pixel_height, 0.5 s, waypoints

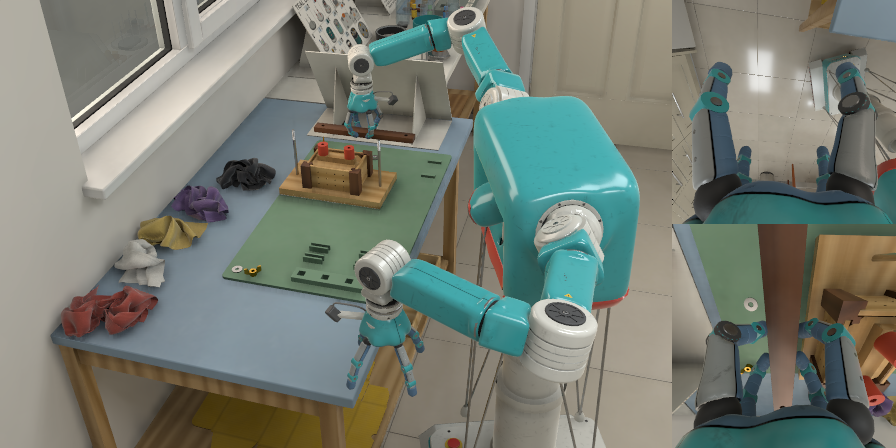R 15 1095 2037, 0 100 0, -90 0 -44, 39, tips 0 -28 122, 25 0 122, 0 24 122, -28 0 122. L 29 1007 1024, 0 100 0, -54 0 84, 126, tips 0 73 123, 73 0 123, 0 -73 123, -73 0 123. Base. Camera 1224, -3 57 82, 100 6 0

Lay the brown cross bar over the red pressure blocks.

R350110214500501501485t500518492i475500488m500474487r527500488 L385364217 B500500500
